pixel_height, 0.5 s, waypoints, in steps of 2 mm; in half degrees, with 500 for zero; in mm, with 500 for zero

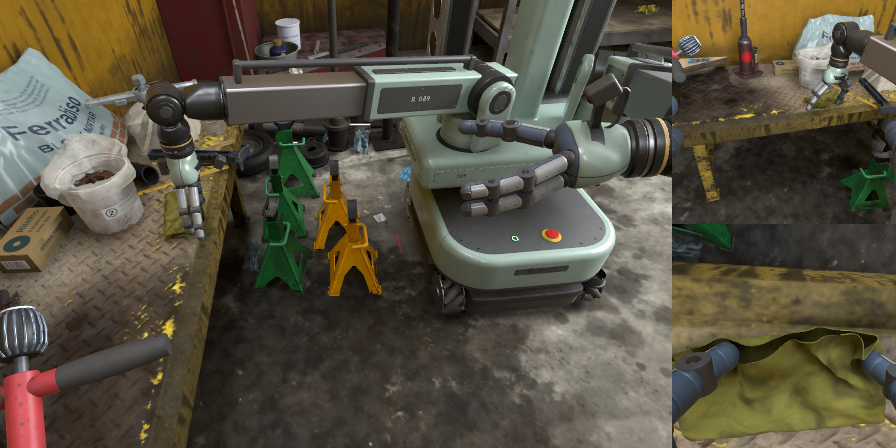R -325 558 663, -4 100 -1, 19 0 -98, 94, tips 0 -37 144, 12 89 139, -12 58 146. L 147 265 388, -96 18 20, 20 0 98, 126, tips 0 75 145, 12 -74 147, -12 -74 147. Camera 1024, -3 68 73, 100 4 0

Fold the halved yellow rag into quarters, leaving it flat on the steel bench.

R197209232501500500513t500487501i500500500m500499500 L472159380
